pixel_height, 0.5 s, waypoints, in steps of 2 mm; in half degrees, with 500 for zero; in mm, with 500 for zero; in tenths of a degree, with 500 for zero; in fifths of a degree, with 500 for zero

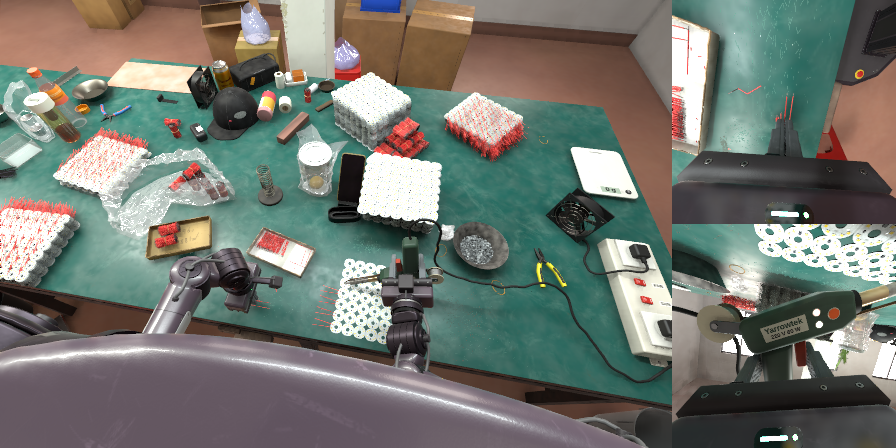R 178 684 321, 17 23 96, -96 27 11, 54. L -221 787 256, 0 100 1, -17 1 -99, 0. Base. Head 12 58. Camera 1567, 0 85 53, 100 0 0

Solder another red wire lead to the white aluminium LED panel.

R407259441500500500491 L309274393502496515499 B500500500 E500500
